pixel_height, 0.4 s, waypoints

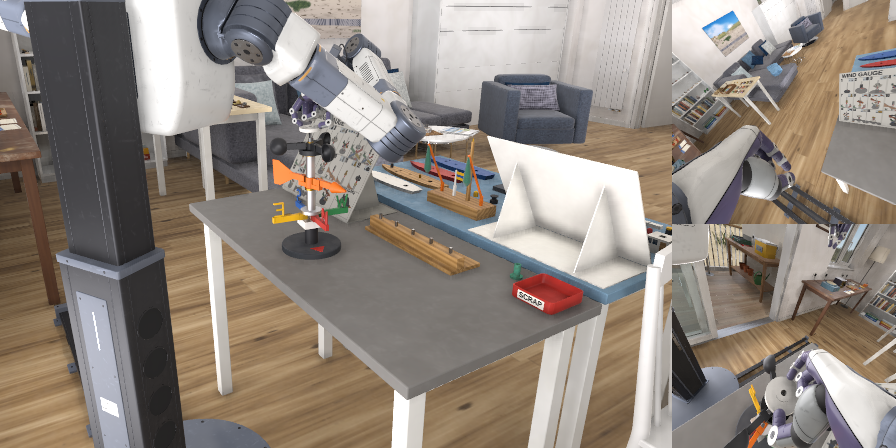R -62 276 1379, -14 94 -31, -88 3 47, 28, tips 16 18 108, 16 77 108, 6 46 63, -10 43 56, -22 42 51. L -520 86 1606, 14 99 -2, -13 0 -99, 0, tips 15 -38 125, 16 -56 126, 6 -44 74, -10 -40 66, -22 -39 59. Base. Camera 598, 0 36 93, 100 0 0

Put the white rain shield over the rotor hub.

R310132312500500503486t500511496i501487496m500499501r500499500l500500500 L146042513500500500501t499500500i500500500m500500500r500500499l500500500 B500500500
